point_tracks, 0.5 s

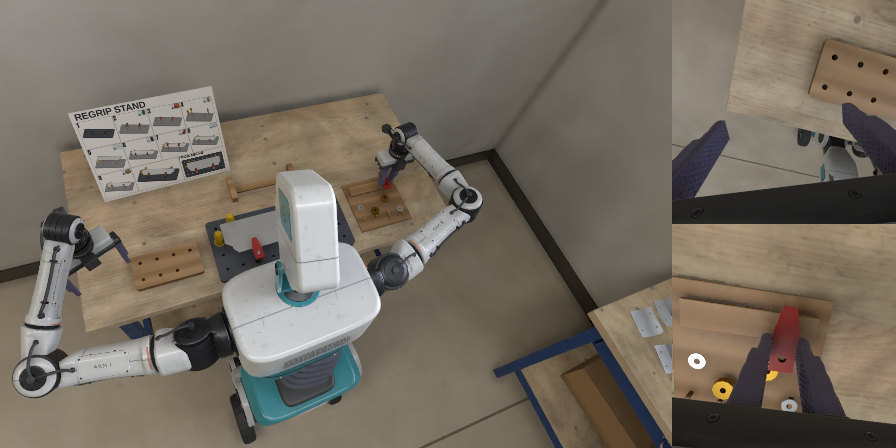R 179 -156 1605, -15 48 87, 92 -26 30, 27. L -612 131 1161, -15 47 87, 70 -57 43, 128. Base. Camera 1328, 15 -48 -87
0: (393.3, 159.7, 1.501)
1: (378.8, 181.2, 1.598)
2: (390.4, 178.2, 1.612)
10: (84.9, 254.2, 1.057)
11: (126.1, 256.1, 1.193)
12: (73.4, 290.9, 1.130)
base: (0.000, 0.000, 0.000)

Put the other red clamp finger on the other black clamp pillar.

0: (395.5, 149.5, 1.435)
1: (383.7, 171.7, 1.536)
2: (388.9, 170.4, 1.542)
10: (84.8, 254.2, 1.057)
11: (126.1, 256.1, 1.193)
12: (73.4, 291.0, 1.129)
